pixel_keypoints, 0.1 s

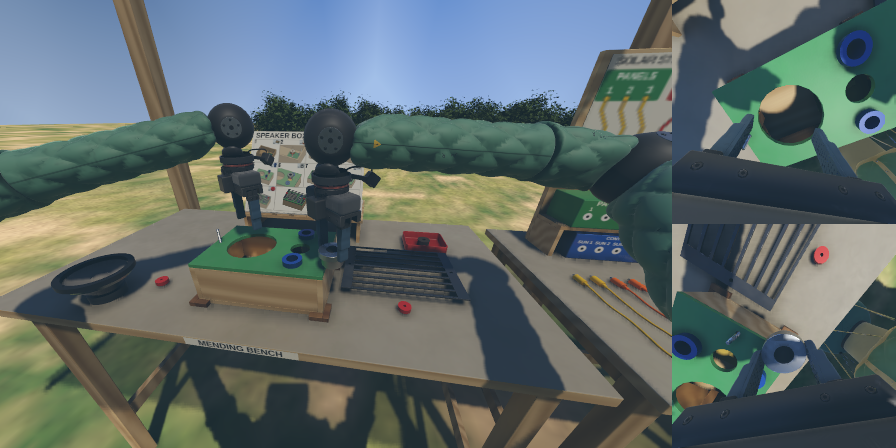R -7 49 455, 1 91 42, 60 34 -73, 56. L -216 -13 553, 0 90 43, 69 31 -66, 81. Camera 397, 0 -91 -42

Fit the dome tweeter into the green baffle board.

R474433556470508534484524568 L379421482399504485382486481
